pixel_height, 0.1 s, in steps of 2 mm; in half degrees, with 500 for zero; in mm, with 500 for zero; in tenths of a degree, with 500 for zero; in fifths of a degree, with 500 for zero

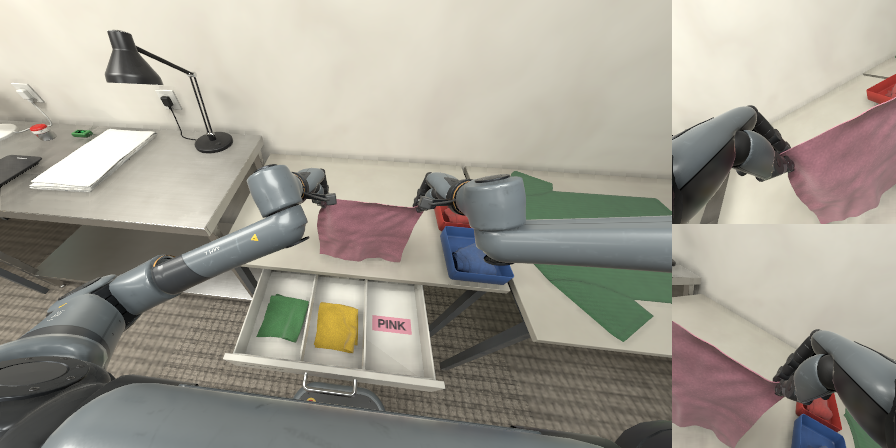R 207 401 396, -14 96 24, 11 -22 97, 0, tips 15 40 124, 24 49 125, 6 48 125, -14 43 57. L -32 411 423, 23 95 20, -10 22 -97, 0, tips 16 -39 124, 24 -50 125, 6 -48 125, -14 -43 56. Base. Head 6 50. Camera 1485, 0 77 64, 100 0 0

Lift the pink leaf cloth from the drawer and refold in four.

R419204542t505522491i499490496m500491495r500500500 L323200537t503478491i499513495m500510495r500500501 B500500500
